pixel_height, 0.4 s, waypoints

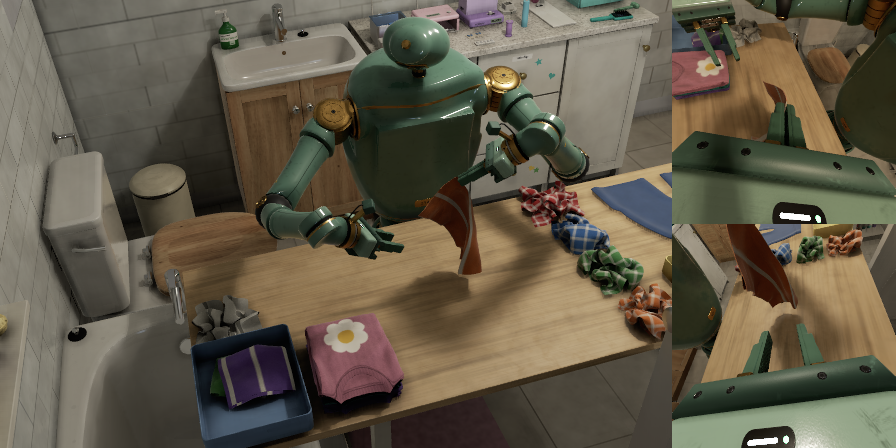R 58 1018 1221, 75 55 36, 43 0 -90, 36. L 234 937 1340, -79 60 12, 19 6 98, 2. Base. Camera 1243, -4 62 79, 100 7 0

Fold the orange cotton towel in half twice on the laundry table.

R395241227503497495500 L457176306500516498502 B500500500
